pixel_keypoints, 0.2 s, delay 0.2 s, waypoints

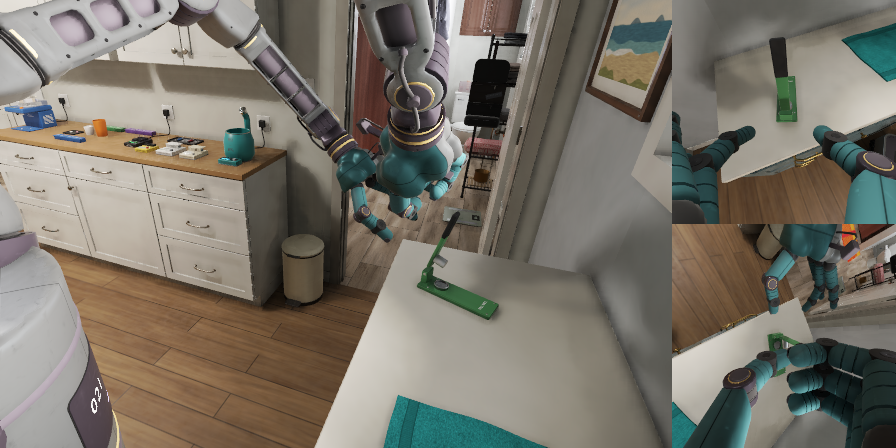R 165 -46 783, 18 42 89, 63 -74 23, 0, tips 0 0 232, 37 18 173, 0 18 173, -37 18 173. L 170 -7 1022, 60 80 -8, -64 42 -64, 100, tips 0 66 232, 37 -164 207, 0 -63 234, -37 -164 207. Camera 613, 3 -89 -46

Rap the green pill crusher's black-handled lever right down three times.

done
